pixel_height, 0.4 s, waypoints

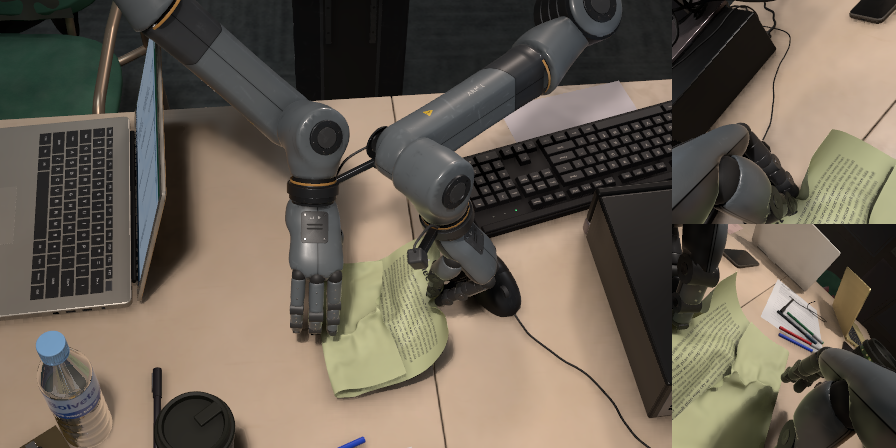R -18 1148 732, -6 100 -2, 3 -2 -100, 96, tips 17 -9 123, 29 103 125, 6 103 125, -18 103 121. L 139 1142 722, -36 93 5, -92 -37 12, 0, tips 15 -38 124, 24 -49 125, 6 -50 126, -13 -48 121. Camera 1202, 0 81 59, 100 0 0

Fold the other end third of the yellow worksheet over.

Rt500499500i500500500m500500500r500500500 Lt503484494i499508497m500506496r500500500
